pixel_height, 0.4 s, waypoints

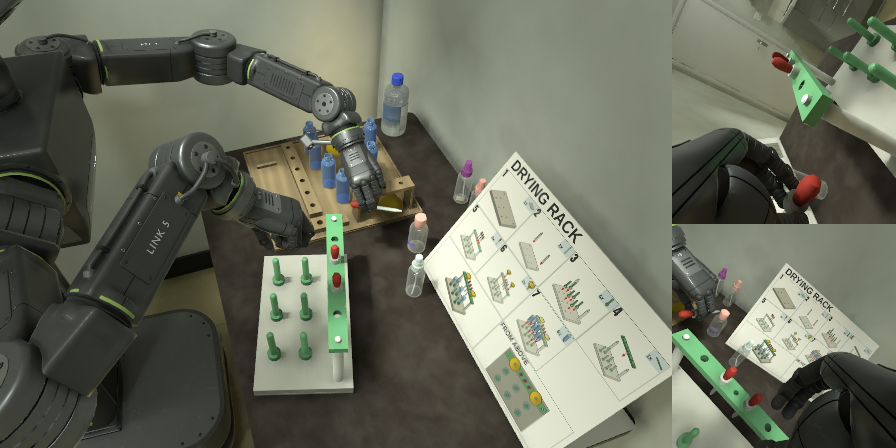R -84 590 491, 0 100 1, 99 0 15, 26, tips 13 20 105, 20 59 105, 6 59 105, -8 34 56, -18 33 50. L 55 740 711, 36 92 -18, -15 25 96, 12, tips 13 -24 104, 20 -51 105, 5 -46 105, -9 -34 51, -18 -34 46. Base. Camera 875, -1 75 67, 100 1 0

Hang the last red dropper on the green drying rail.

R281241285500500500499r500500500l501500500 L355181162469451521488t500495499i500501500m500501499r500500500l500501500 B500500500
